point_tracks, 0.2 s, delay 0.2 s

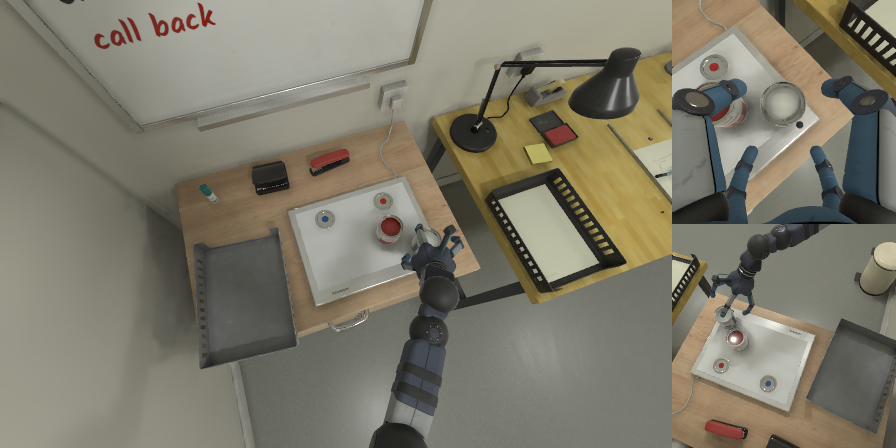R 255 67 798, 23 -27 93, 46 88 14, 112, tips 0 -65 147, 65 0 146, 0 64 146, -64 0 146. Camera 901, 0 -36 -93
0: (432.6, 265.9, 0.686)
1: (419.0, 226.3, 0.789)
2: (439.2, 268.8, 0.808)
3: (0.000, -0.065, 0.147)
4: (0.065, 0.000, 0.146)
5: (0.000, 0.064, 0.146)
6: (-0.064, 0.000, 0.146)

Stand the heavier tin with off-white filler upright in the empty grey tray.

0: (430.7, 257.8, 0.737)
1: (418.4, 224.8, 0.843)
2: (435.7, 261.4, 0.857)
3: (0.000, -0.060, 0.147)
4: (0.057, 0.000, 0.146)
5: (0.000, 0.054, 0.146)
6: (-0.054, 0.000, 0.146)
